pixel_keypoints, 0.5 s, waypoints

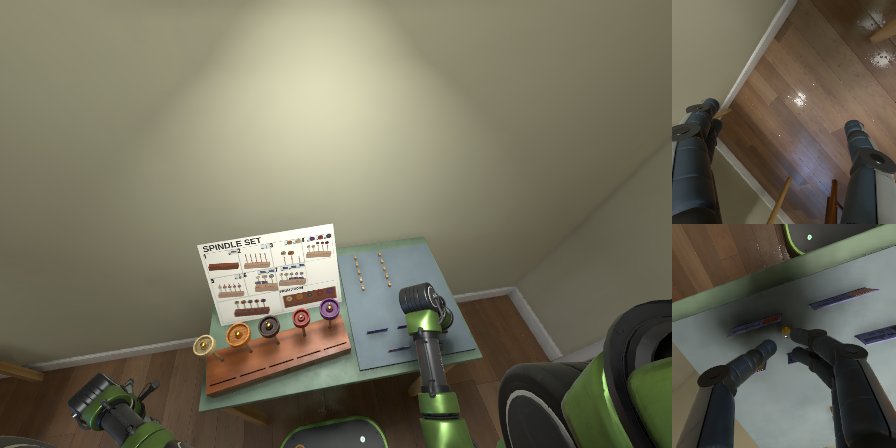R 273 336 824, 0 66 75, -100 -4 3, 14, tips 0 -16 145, 12 15 147, -12 15 147. L -595 549 815, -33 41 85, 67 74 -9, 126, tips 0 75 145, 12 -74 147, -12 -74 147. Base. Head -9 49. Camera 1716, 0 -66 -75

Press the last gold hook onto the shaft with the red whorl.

R596641515589663514581663514t500500500i500500500m500500500 L293777500320795500291738500 B500500500
